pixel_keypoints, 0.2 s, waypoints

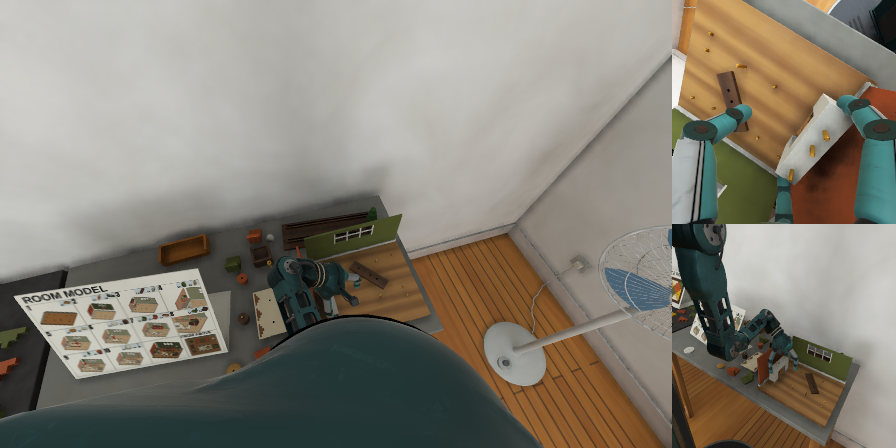R 9 195 832, 25 47 85, -93 37 7, 118, tips 0 -52 156, 65 38 153, -65 37 153. Base. Camera 921, 0 -55 -83

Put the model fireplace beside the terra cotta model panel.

R490581505521588505482611503t500501500i466480501m534480501 B500500500
